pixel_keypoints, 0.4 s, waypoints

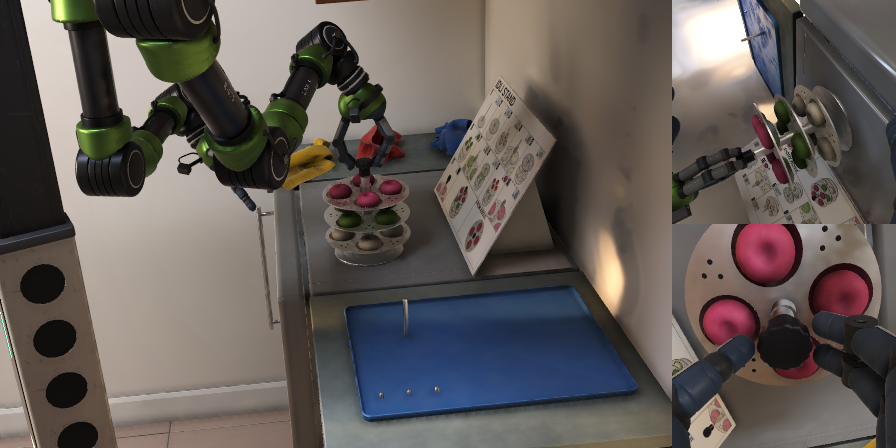R 55 -125 1802, 5 91 41, -99 0 12, 36, tips 0 -27 145, 12 25 147, -12 26 147. L -193 -84 1902, 59 60 -54, 15 58 80, 126, tips 0 75 145, 12 -74 147, -12 -74 147. Base. Camera 1704, -7 -90 -42

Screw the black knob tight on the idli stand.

R525314499541398508513408491t500500500i500499500m500500500 L376389500414469500398404500 B500500500
